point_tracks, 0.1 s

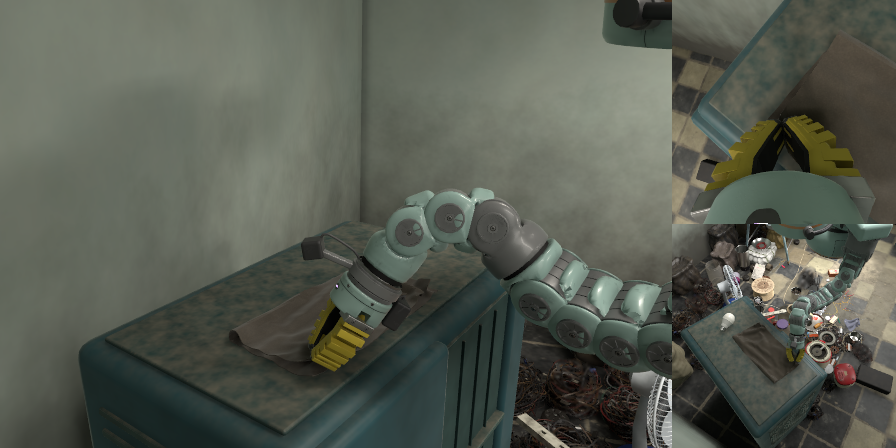R -15 155 739, -56 81 20, -15 -34 93, 0. Camera 427, 0 -94 -34
0: (378.8, 272.3, 0.715)
1: (324.3, 353.7, 0.730)
2: (322.0, 345.0, 0.748)

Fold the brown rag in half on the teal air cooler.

0: (379.2, 266.8, 0.711)
1: (322.1, 347.6, 0.725)
2: (320.0, 339.0, 0.743)
